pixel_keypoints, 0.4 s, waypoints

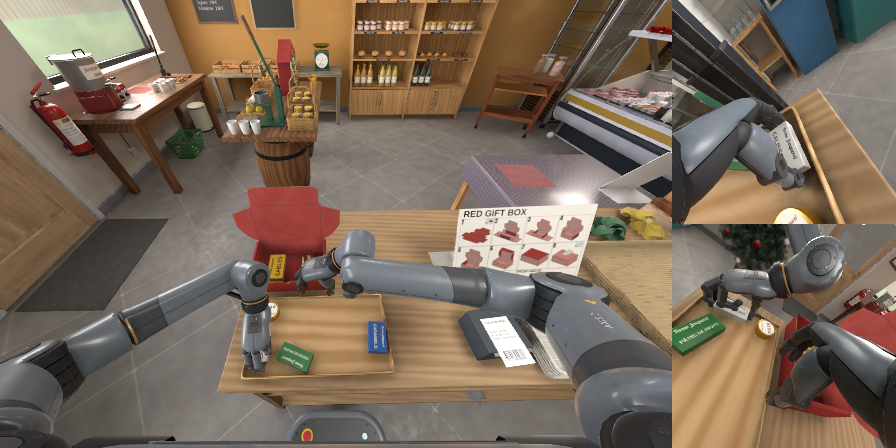R -56 187 641, -1 69 72, -98 -14 13, 58, tips 17 10 124, 27 84 125, 6 84 124, -13 40 67. L -211 338 619, 0 70 72, -14 -71 69, 76, tips 17 -1 124, 28 -93 125, 6 -93 125, -13 -40 66. Base. Head 0 46. Camera 1521, 0 -70 -72

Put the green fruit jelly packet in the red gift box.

R482594435500633437470619450t500500500i500500500m500500500r500500501 L411658500425659491421705510t502465497i499517500m500517498r500500495 B500500500
